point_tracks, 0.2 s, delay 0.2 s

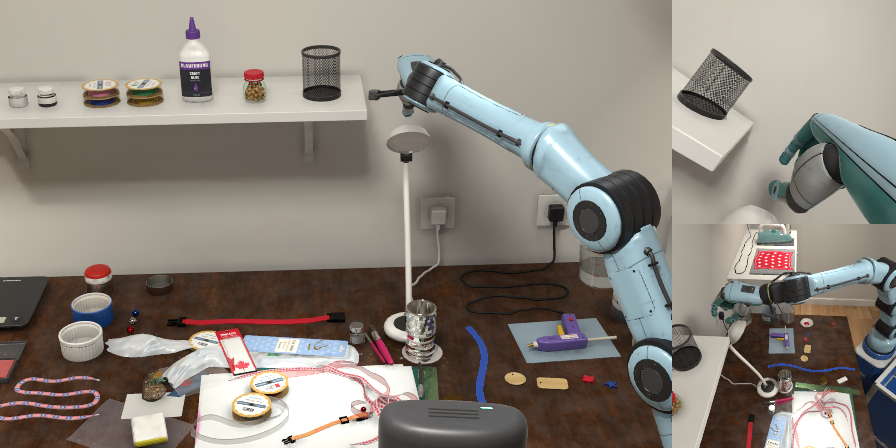R 146 -256 1961, 0 43 90, -2 -90 43, 15, tips 18 32 148, 18 78 149, 8 52 89, -12 48 79, -25 47 71. Camera 1130, -1 -90 -44
0: (409.9, 65.1, 1.853)
1: (406.2, 106.1, 1.953)
2: (405.3, 91.9, 1.968)
3: (0.018, 0.032, 0.148)
4: (0.018, 0.078, 0.149)
5: (0.008, 0.052, 0.089)
6: (-0.012, 0.048, 0.079)
7: (-0.025, 0.047, 0.071)

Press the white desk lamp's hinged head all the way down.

0: (412.8, 77.9, 1.850)
1: (408.9, 118.4, 1.950)
2: (408.0, 103.9, 1.965)
3: (0.017, 0.033, 0.148)
4: (0.018, 0.079, 0.149)
5: (0.007, 0.052, 0.089)
7: (-0.025, 0.046, 0.072)
